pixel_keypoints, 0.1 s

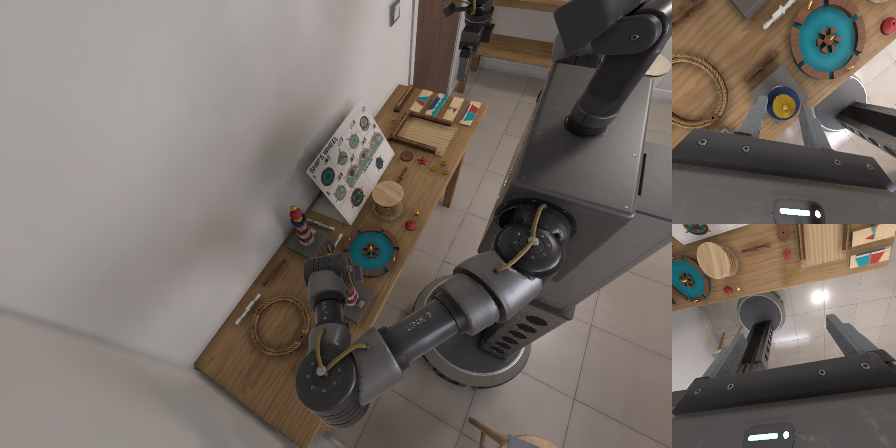R 388 -470 963, 14 53 84, 48 -78 41, 110. L 24 161 970, 9 21 97, 99 -16 -6, 45. Base. Camera 1118, -14 -53 -84

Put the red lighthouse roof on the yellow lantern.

R639197500 L503571477519573479494579480 B500500500
